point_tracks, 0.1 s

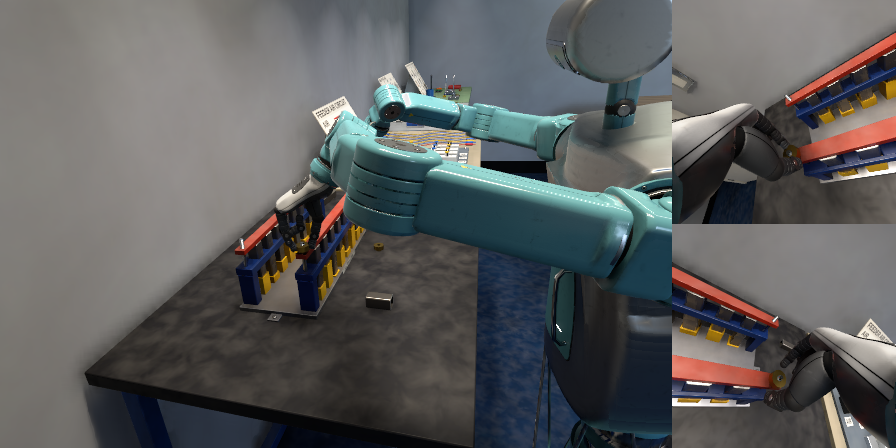R 62 -133 1179, 8 91 40, -69 -23 69, 28, tips 15 17 124, 16 76 125, 7 44 74. L -65 37 808, 8 92 39, 99 -11 5, 10, tips 19 -29 125, 15 -62 126, 7 -45 63. Base. Camera 502, -8 -92 -39
0: (354.6, 130.8, 1.132)
1: (363.9, 175.9, 1.163)
2: (351.3, 173.1, 1.196)
3: (0.015, 0.017, 0.124)
4: (0.016, 0.076, 0.125)
5: (0.007, 0.044, 0.074)
10: (292.9, 182.1, 0.761)
11: (308.5, 242.0, 0.809)
12: (292.8, 243.8, 0.808)
13: (0.019, -0.029, 0.125)
14: (0.015, -0.062, 0.126)
15: (0.007, -0.045, 0.063)
base: (0.000, 0.000, 0.000)

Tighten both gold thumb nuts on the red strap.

0: (354.7, 130.8, 1.132)
1: (363.9, 175.8, 1.163)
2: (351.4, 173.1, 1.196)
3: (0.014, 0.017, 0.125)
4: (0.016, 0.077, 0.126)
10: (292.9, 181.6, 0.761)
11: (305.9, 241.9, 0.808)
12: (295.3, 243.1, 0.808)
13: (0.016, -0.061, 0.111)
14: (0.021, -0.029, 0.110)
